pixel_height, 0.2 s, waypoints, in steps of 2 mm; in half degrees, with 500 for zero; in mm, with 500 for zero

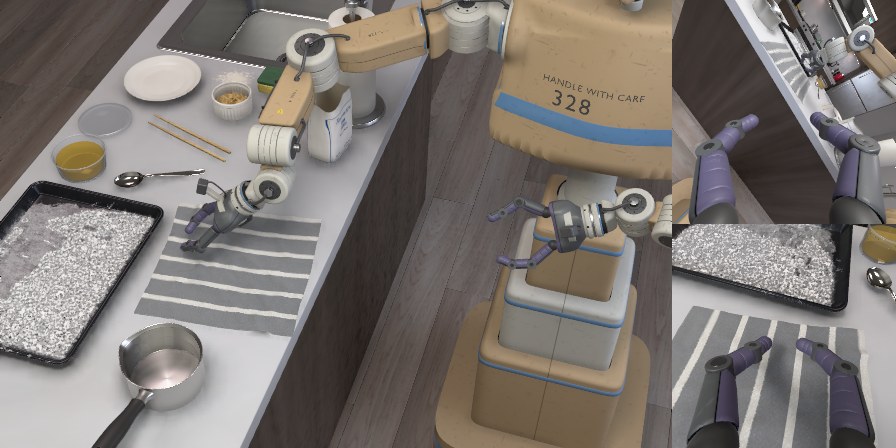R -310 1284 1256, -75 66 6, 7 -2 100, 28, tips 0 -22 146, 0 22 147. L 264 1216 1174, -95 31 6, -21 -78 59, 61, tips 0 39 146, 0 -38 146. Camera 2239, -2 71 71, 100 2 0

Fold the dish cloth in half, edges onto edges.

R169248466499514506501t500500499i500500501 L499237511500500500501t500500500i500500500
